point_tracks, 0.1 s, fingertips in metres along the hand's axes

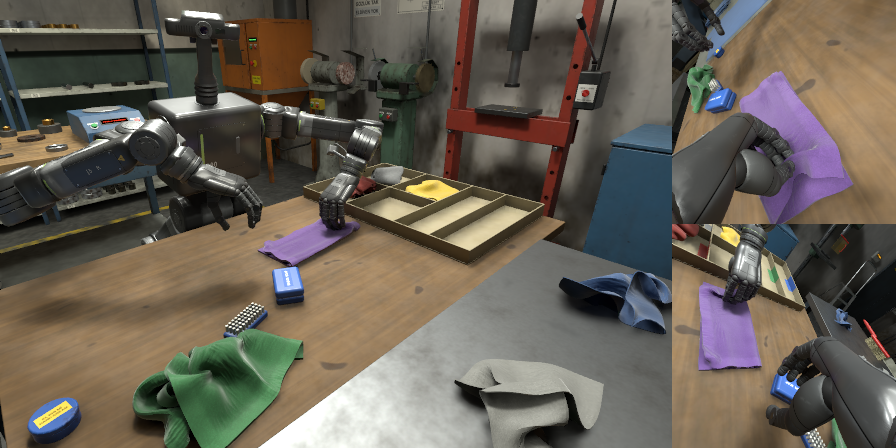R -206 -6 828, 15 89 44, 97 -21 10, 40, tips 15 20 124, 21 74 126, 4 75 126, -13 75 122, -28 77 109. L -6 -4 1074, 3 90 44, 70 -33 63, 0, tips 17 -45 122, 22 -61 126, 4 -59 126, -12 -52 122, -28 -54 109. Base. Camera 1272, -2 -91 -42
0: (221.7, 166.4, 0.776)
1: (223.2, 223.4, 0.825)
2: (251.5, 217.4, 0.831)
3 thumb: (0.015, 0.020, 0.124)
4 index: (0.021, 0.074, 0.126)
5 middle: (0.004, 0.075, 0.126)
6 ring: (-0.013, 0.075, 0.122)
7 little: (-0.028, 0.077, 0.109)
10: (331.2, 180.3, 1.022)
11: (335.4, 220.5, 1.081)
12: (330.2, 222.9, 1.068)
13 thumb: (0.017, -0.045, 0.122)
14 index: (0.022, -0.061, 0.126)
15 middle: (0.004, -0.059, 0.126)
16 ring: (-0.012, -0.052, 0.122)
17 little: (-0.028, -0.054, 0.109)
base: (0.000, 0.000, 0.000)

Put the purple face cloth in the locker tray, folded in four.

3 thumb: (0.015, 0.019, 0.124)
7 little: (-0.028, 0.076, 0.109)
10: (331.6, 180.3, 1.023)
11: (336.4, 220.1, 1.083)
12: (331.3, 222.6, 1.071)
13 thumb: (0.016, -0.038, 0.123)
14 index: (0.021, -0.058, 0.125)
15 middle: (0.004, -0.060, 0.125)
16 ring: (-0.012, -0.060, 0.122)
17 little: (-0.028, -0.062, 0.109)
